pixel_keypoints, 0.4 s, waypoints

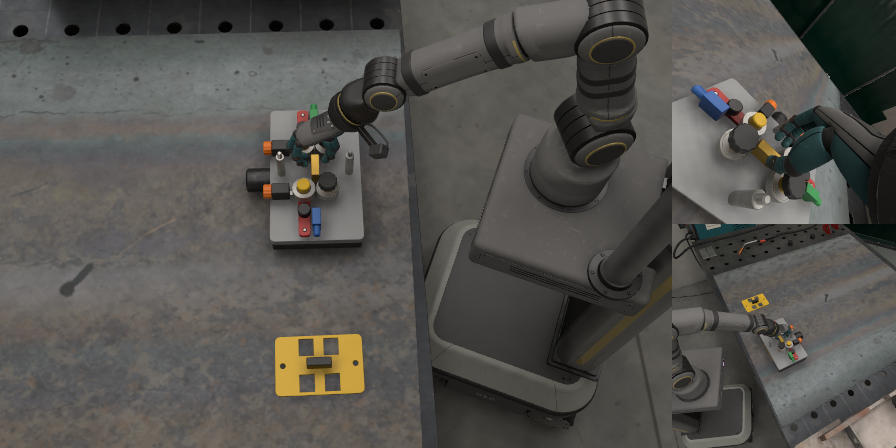R -35 -109 1286, 0 42 91, -100 3 -2, 22, tips 13 23 104, 20 58 105, 5 57 105. Base. Camera 1215, 1 -42 -91

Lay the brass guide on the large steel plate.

R477352515493409513465410513t500499500i501500500m500501501 B500500500
